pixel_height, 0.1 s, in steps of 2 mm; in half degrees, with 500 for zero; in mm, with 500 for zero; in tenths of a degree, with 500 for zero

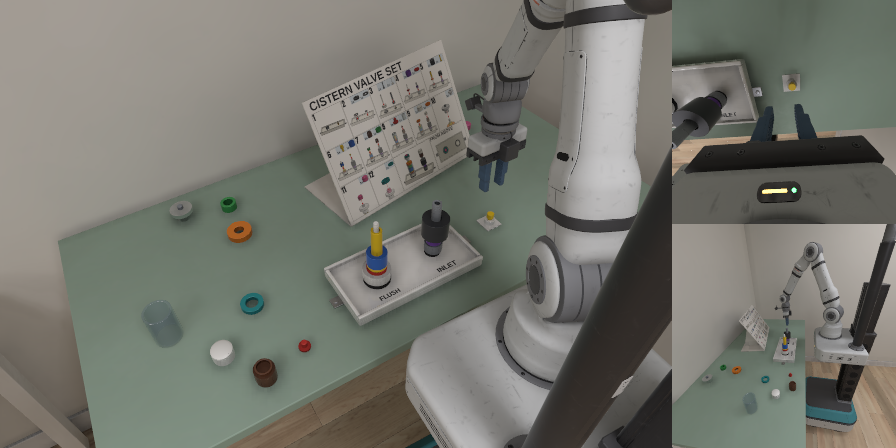R 281 696 805, 3 100 -8, 88 1 48, 30. Base. Camera 1627, -5 70 71, 100 7 0

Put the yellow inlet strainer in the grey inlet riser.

R493195442507500502500 B500500500
